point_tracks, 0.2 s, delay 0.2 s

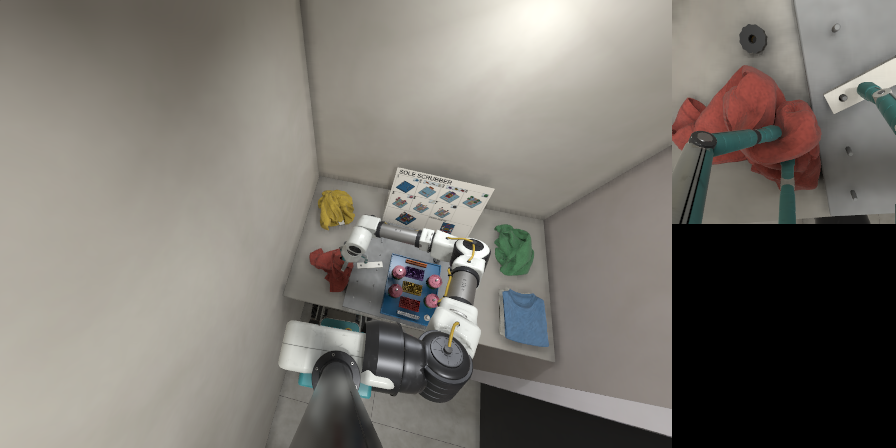R 43 178 1220, -13 40 91, 53 80 -28, 63, tips 0 -10 200, 84 43 200, -6 8 199. Base. Camera 2033, 0 -40 -92
0: (349.2, 254.3, 1.111)
1: (339.6, 254.5, 1.231)
2: (349.5, 269.8, 1.208)
3: (0.000, -0.010, 0.200)
4: (0.084, 0.043, 0.200)
5: (-0.006, 0.008, 0.199)
base: (0.000, 0.000, 0.000)

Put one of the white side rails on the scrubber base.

0: (342.8, 255.0, 1.123)
1: (337.8, 256.6, 1.244)
2: (345.9, 268.9, 1.221)
3: (0.000, -0.002, 0.197)
4: (0.083, 0.043, 0.200)
5: (0.000, 0.000, 0.196)
